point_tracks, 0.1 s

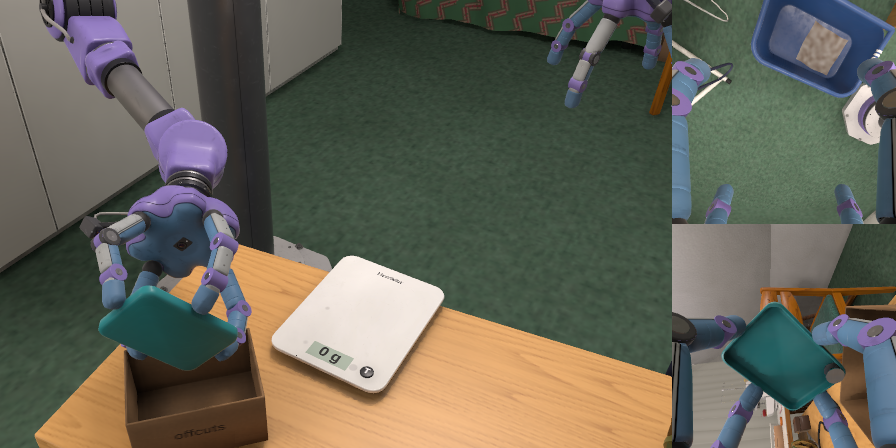R -172 102 699, 7 71 -70, 69 47 55, 114, tips 0 -67 178, 55 0 178, 0 67 178, -50 0 178. L 440 -232 1055, -1 80 60, -77 38 -52, 195, tips 0 110 179, 110 0 179, 0 -110 179, -110 0 179. Camera 679, 1 -80 -60
0: (181.6, 237.6, 0.783)
1: (115.7, 293.8, 0.662)
2: (221.6, 344.3, 0.735)
3: (0.000, -0.067, 0.178)
4: (0.055, 0.000, 0.178)
5: (0.000, 0.067, 0.178)
6: (-0.050, 0.000, 0.178)
10: (634.3, 0.9, 0.983)
11: (573.5, 95.7, 0.999)
12: (648.3, 59.2, 1.111)
13: (0.000, 0.110, 0.179)
14: (0.110, 0.000, 0.179)
15: (0.000, -0.110, 0.179)
16: (-0.110, 0.000, 0.179)

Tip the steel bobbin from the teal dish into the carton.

0: (181.1, 238.5, 0.788)
1: (122.0, 290.8, 0.668)
2: (215.4, 339.7, 0.730)
3: (-0.001, -0.054, 0.176)
4: (0.044, 0.000, 0.176)
5: (-0.003, 0.049, 0.176)
6: (-0.034, 0.001, 0.173)
10: (634.4, 0.8, 0.983)
11: (573.6, 95.6, 0.999)
12: (648.4, 59.2, 1.111)
